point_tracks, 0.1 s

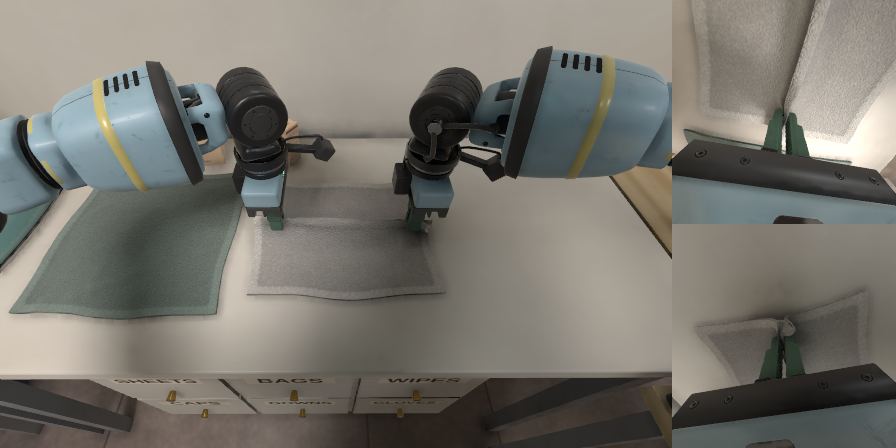R 129 -6 544, 0 62 78, 0 78 -62, 6. L -99 -7 545, 0 62 78, 0 78 -62, 7. Base. Head 0 52. Camera 1277, 0 -62 -78
0: (428.3, 164.5, 0.450)
1: (411.2, 213.1, 0.552)
2: (413.6, 225.5, 0.536)
10: (263.5, 164.1, 0.451)
11: (275.2, 225.2, 0.537)
12: (277.0, 212.8, 0.553)
base: (0.000, 0.000, 0.000)
head: (-0.001, 0.900)

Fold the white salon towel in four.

0: (430.6, 155.5, 0.439)
1: (412.9, 207.4, 0.540)
2: (415.1, 218.7, 0.525)
10: (260.9, 154.6, 0.439)
11: (273.2, 218.8, 0.524)
12: (275.1, 205.9, 0.542)
head: (0.001, 0.900)
